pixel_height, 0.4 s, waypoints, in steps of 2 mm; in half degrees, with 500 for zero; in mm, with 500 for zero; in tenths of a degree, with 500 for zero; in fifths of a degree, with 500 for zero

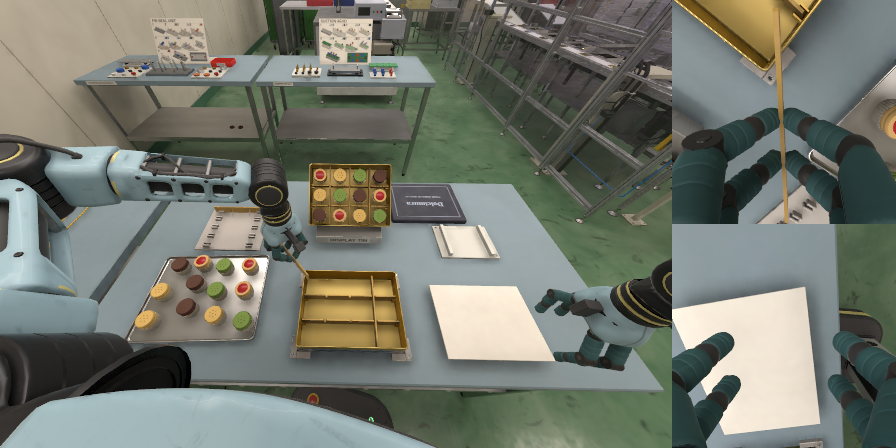R 425 454 114, 0 100 0, -17 0 -98, 70, tips 19 -43 131, 19 43 131, -19 43 131, -19 -43 131. L -122 478 309, -1 100 0, -79 -1 -61, 0, tips 19 5 131, 19 -9 131, -19 -7 131, -19 7 131. Base. Head 15 50. Camera 1427, 0 77 64, 100 0 0

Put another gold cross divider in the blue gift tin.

R561331486500500500499t500500499i500500500m500500500r500500500 L331282474499556499500t500488494i500519490m500520489r500481489 B500500500
